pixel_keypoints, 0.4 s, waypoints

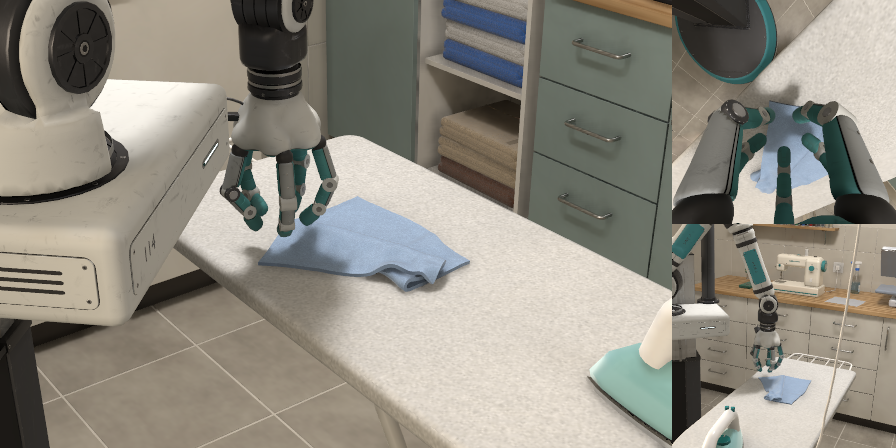R -65 -14 1260, 1 89 46, 86 -24 45, 46, tips 0 -31 146, 29 -9 146, 19 25 147, -18 25 146, -30 -10 146. Camera 1498, -1 -89 -45

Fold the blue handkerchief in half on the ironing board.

R442392513422541513468522511t500500500i500500500m500500500r500500500l500500500
